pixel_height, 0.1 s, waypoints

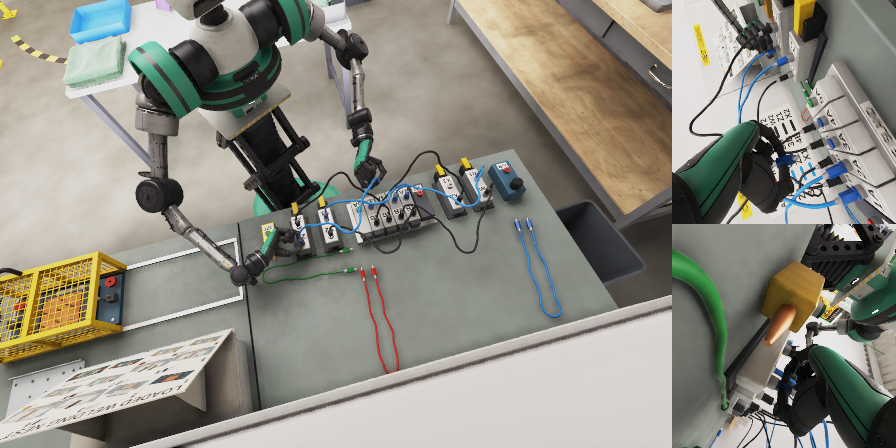R -190 915 416, 96 21 16, -17 2 99, 1, tips 18 35 106, 20 57 108, 7 45 63, -10 43 56, -22 41 51. L 62 845 565, 68 34 -65, 69 1 73, 2, tips 17 -35 105, 19 -58 108, 6 -45 63, -11 -43 56, -22 -42 51. Base. Camera 992, -8 89 45, 100 9 0

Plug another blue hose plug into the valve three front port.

R302241065500500502499t505516490i501486491m500500500r500500500l501499501 L380183146501501500498t501493497i501509495m500500500r500500500l500500500 B500500500
